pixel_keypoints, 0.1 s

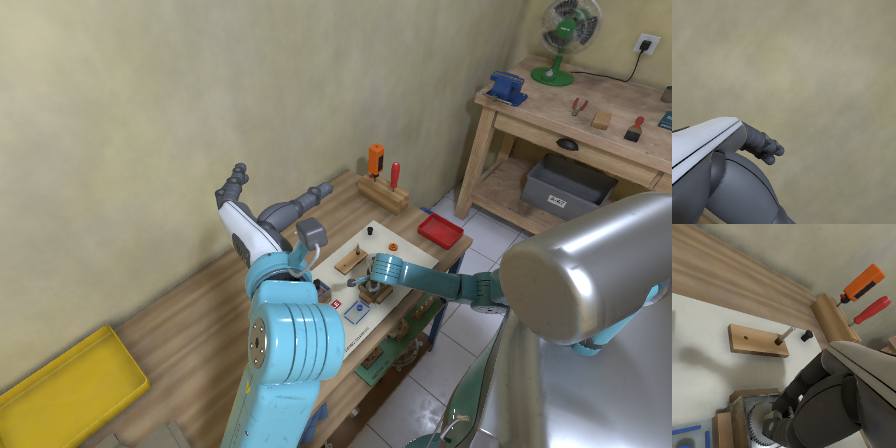R 110 170 1146, 3 70 72, -2 -72 70, 1, tips 15 36 124, 16 58 125, 7 45 63. L -70 -53 492, 33 -63 70, 94 20 -26, 96, tips 15 12 123, 21 -106 124, 4 -106 125. Base. Camera 1021, -3 -69 -72

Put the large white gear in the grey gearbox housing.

R538548504t501508498i501492498m500499501 L395531500 B500500500
